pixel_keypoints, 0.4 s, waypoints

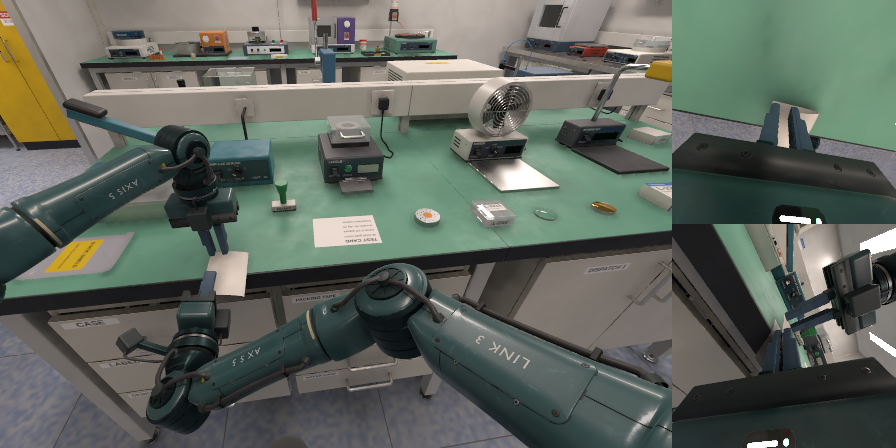R -232 102 537, -17 -60 78, 19 -80 -57, 2. L -235 47 581, 2 80 60, 99 -11 12, 14. Head -8 37. Camera 1269, 0 -80 -60

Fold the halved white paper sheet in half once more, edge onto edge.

R361669500374586497374577503 L366466513392540511374543512
